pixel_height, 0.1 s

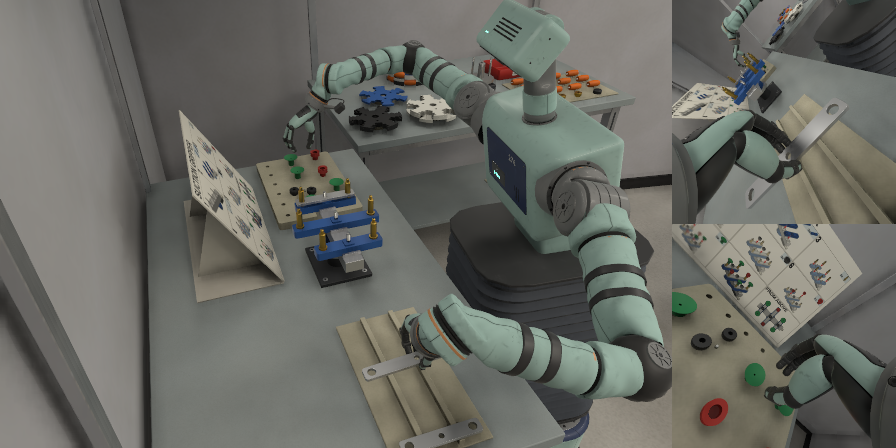R -117 661 1290, 0 100 0, -95 0 -30, 27, tips 13 20 104, 18 60 106, 3 59 105. L 116 678 562, -2 100 3, 31 3 -95, 19, tips 13 -23 104, 17 -55 105, 3 -55 105. Base. Camera 750, -2 58 81, 100 3 0

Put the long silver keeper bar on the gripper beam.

R300146090500500500499t500500500m500500500 L410331100500501500485t501486496i500509497m500504498 B500500500
